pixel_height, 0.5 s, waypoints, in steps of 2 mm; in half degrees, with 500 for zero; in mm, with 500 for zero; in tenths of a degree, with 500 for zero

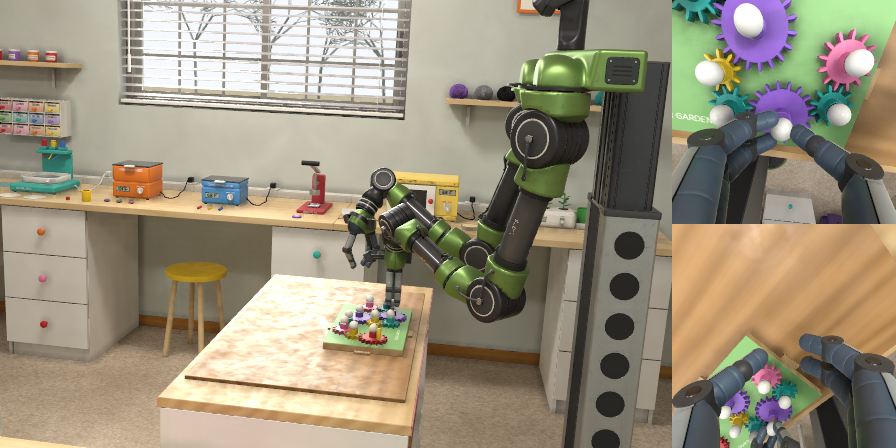R 92 538 2130, 0 100 0, 78 0 62, 28, tips 0 -23 145, 12 22 146, -12 22 147. L 178 594 1964, 0 100 0, 10 0 100, 10, tips 0 14 144, 12 -13 146, -12 -13 146. Base. Camera 1434, 1 20 98, 100 -4 0

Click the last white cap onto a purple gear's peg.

R359261448500500500501t500499500i500500500m500500500 L392302415500500500490t500487495i500511496m500513495 B500500500
